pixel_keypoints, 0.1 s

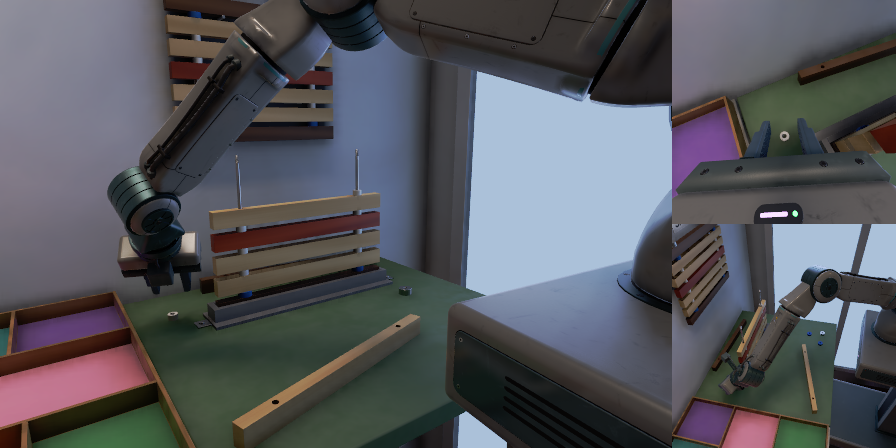R -276 101 744, -14 59 80, 97 -6 22, 38. Base. Camera 315, -1 -98 -21

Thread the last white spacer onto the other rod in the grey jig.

R323533501317594501354589501 B500500500
